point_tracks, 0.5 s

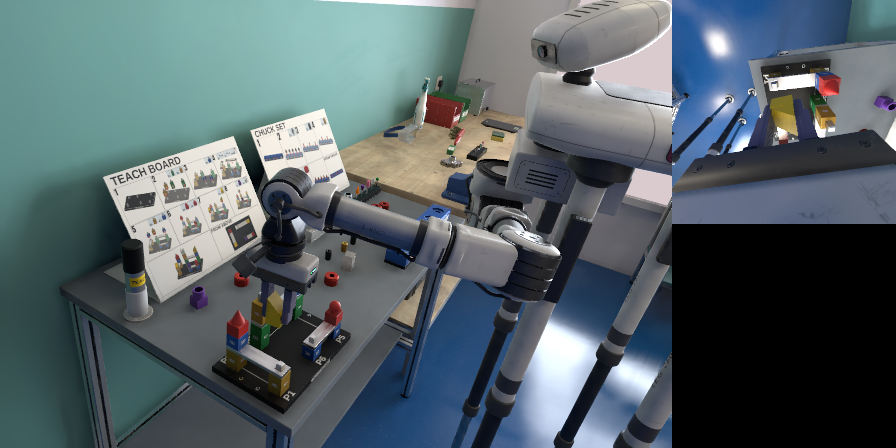R -101 151 797, -13 88 46, -91 -29 29, 27. Base. Camera 1579, 12 -88 -47
0: (281.5, 251.7, 0.742)
1: (288.2, 316.1, 0.790)
2: (264.2, 306.7, 0.804)
base: (0.000, 0.000, 0.000)

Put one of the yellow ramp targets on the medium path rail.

0: (285.9, 294.9, 0.763)
1: (285.6, 352.5, 0.815)
2: (276.3, 347.6, 0.823)
